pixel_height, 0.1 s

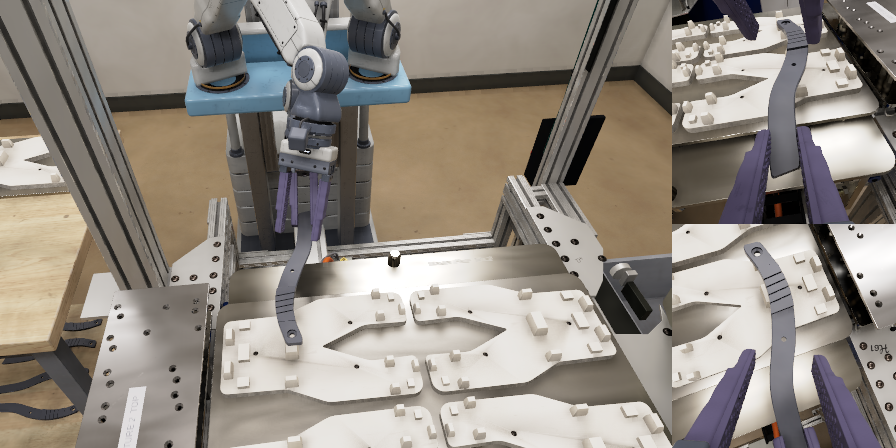R -63 569 557, -16 86 -48, -95 0 31, 50. L -60 630 639, 3 50 -86, -100 1 -3, 22. Camera 719, 0 71 71, 100 0 0

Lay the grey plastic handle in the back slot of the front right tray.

R297231145500500500500 L303219089500500500478
